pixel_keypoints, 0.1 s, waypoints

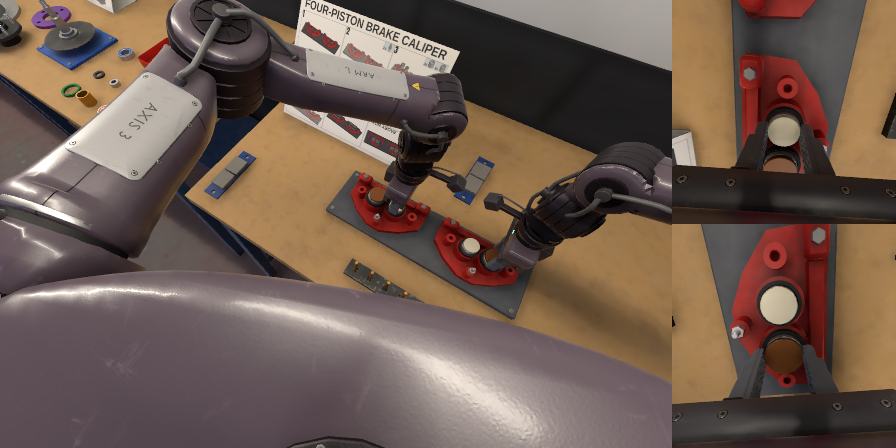R 347 70 603, 0 43 90, 55 -75 36, 39. L 147 -50 659, 0 42 91, -55 76 -35, 33. Base. Camera 652, 0 -43 -90

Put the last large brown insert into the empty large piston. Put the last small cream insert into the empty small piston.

R693516504654561507662534502 L572423505555479506565458501 B500500500
